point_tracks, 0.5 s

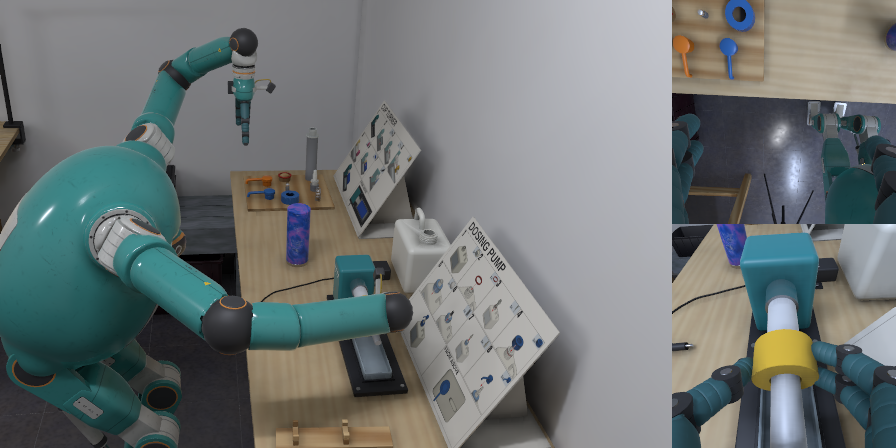R 65 182 1490, -16 10 98, 99 -3 16, 42, tips 0 -30 145, 12 28 146, -12 29 146. L -248 -254 1886, -6 88 46, 17 47 -87, 126, tips 0 75 145, 12 -74 147, -12 -74 147. Base. Camera 938, 6 -88 -46
0: (378.1, 309.5, 1.372)
1: (351.5, 308.9, 1.485)
2: (379.7, 307.5, 1.495)
3: (0.000, -0.030, 0.145)
4: (0.012, 0.028, 0.146)
5: (-0.012, 0.029, 0.146)
10: (242.9, 85.4, 1.830)
11: (244.6, 138.5, 1.823)
12: (241.8, 119.6, 1.950)
13: (0.000, 0.075, 0.145)
14: (0.012, -0.074, 0.147)
15: (-0.012, -0.074, 0.147)
base: (0.000, 0.000, 0.000)

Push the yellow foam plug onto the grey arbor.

0: (381.7, 295.2, 1.360)
1: (350.5, 299.4, 1.470)
2: (383.6, 295.4, 1.484)
3: (0.000, -0.037, 0.145)
4: (0.012, 0.035, 0.146)
5: (-0.012, 0.036, 0.147)
10: (243.1, 85.3, 1.831)
11: (244.7, 138.5, 1.823)
12: (241.9, 119.5, 1.950)
